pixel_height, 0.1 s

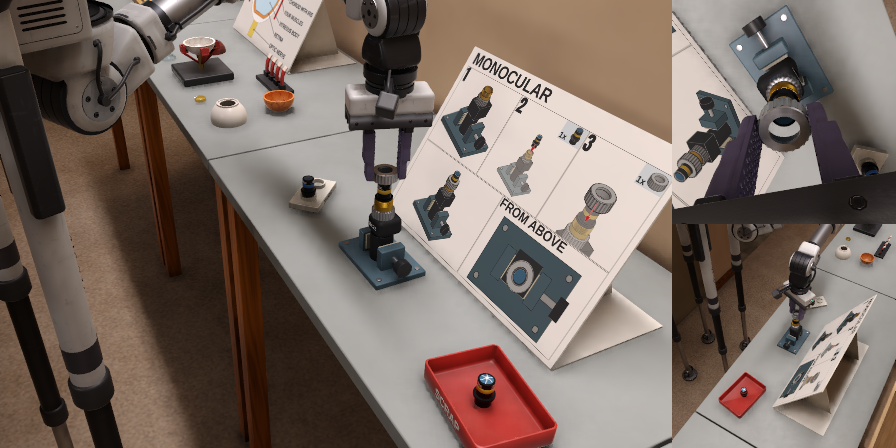R 72 456 848, 0 100 0, -99 0 -12, 35. Base. Camera 613, 0 54 84, 100 -1 0

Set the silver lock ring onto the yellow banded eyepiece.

R384170155500500500466
